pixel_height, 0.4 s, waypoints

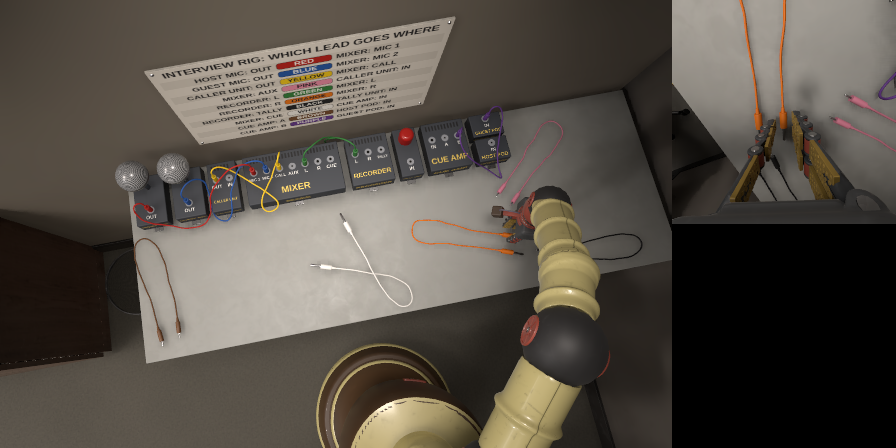R 466 1246 244, 8 100 -1, 15 0 99, 26. Base. Camera 1294, -1 98 21, 100 1 0

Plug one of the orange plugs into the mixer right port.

R505233019501500500500 B500500500
